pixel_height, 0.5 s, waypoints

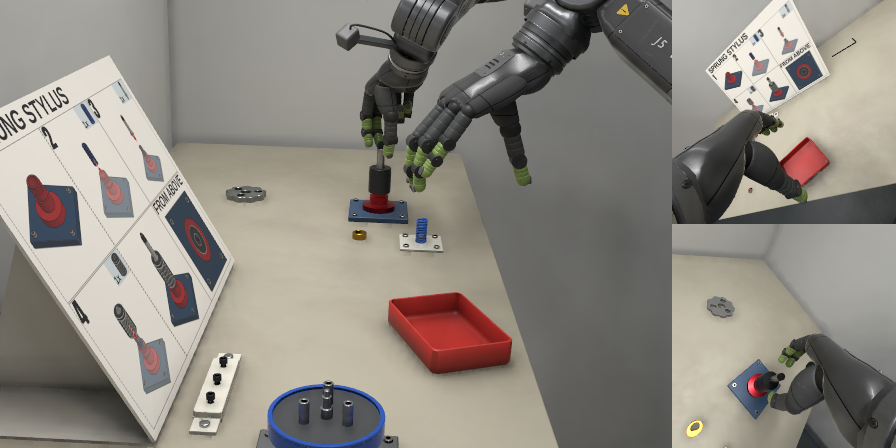R 76 314 1284, 0 100 0, -28 0 96, 49, tips 15 15 125, 24 78 125, 7 79 125, -10 40 66, -22 39 60. L 149 252 896, 0 100 0, 99 0 11, 96, tips 15 12 123, 21 -106 124, 4 -106 125, -13 -107 122, -28 -104 102. Base. Camera 427, 1 33 94, 100 -3 0

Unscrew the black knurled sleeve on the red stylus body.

R379174063500500500498t500501500i500499500m500499500r500500501l501500500 L468175174500500500500 B500500500
